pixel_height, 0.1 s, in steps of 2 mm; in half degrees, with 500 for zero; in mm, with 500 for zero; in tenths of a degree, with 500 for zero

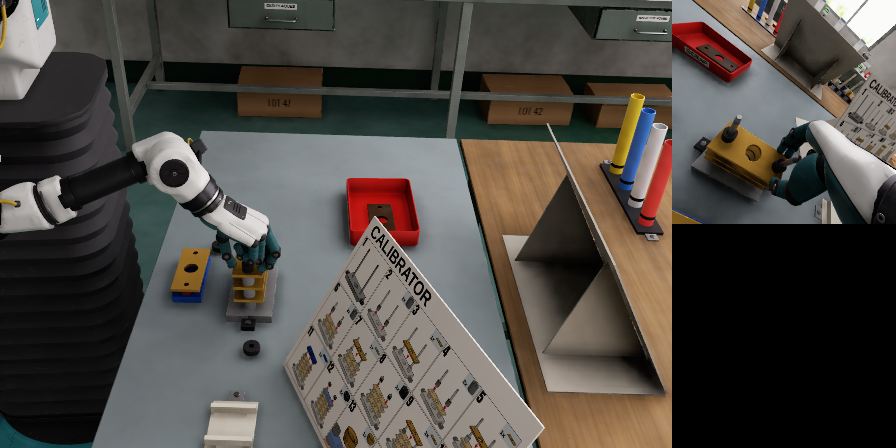R -129 765 949, -1 100 2, 100 1 -2, 35, tips 15 22 124, 24 72 125, 7 72 125, -10 40 66, -22 39 59. Base. Camera 1683, 2 58 81, 100 -3 0

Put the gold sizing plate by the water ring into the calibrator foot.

R246259460500500500501t500500500i500500500m500500500r500500500l500500500
